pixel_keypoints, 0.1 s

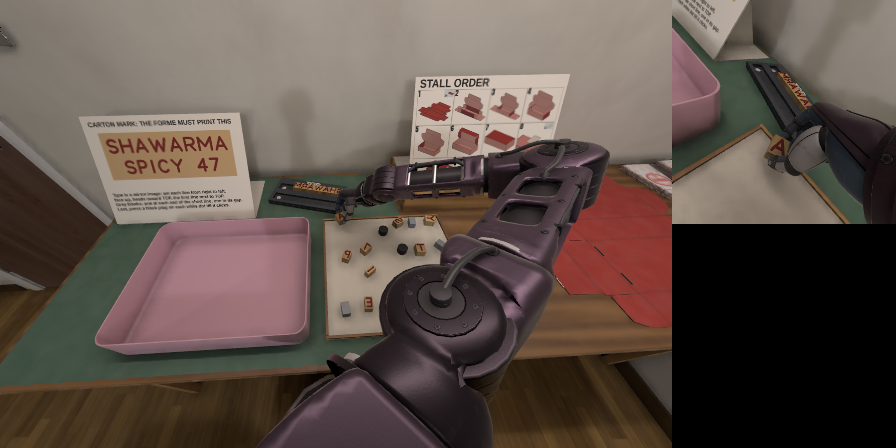R 16 -23 650, -25 72 64, -42 -68 60, 13, tips 13 21 105, 13 58 105, 5 36 61, -8 34 55, -18 33 49. Base. Head -49 49. Camera 523, 0 -66 -75

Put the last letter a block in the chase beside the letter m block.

R515424479504480489501474478t501517494i502484495m500500497r500500498l501500498 B500500500 E501500
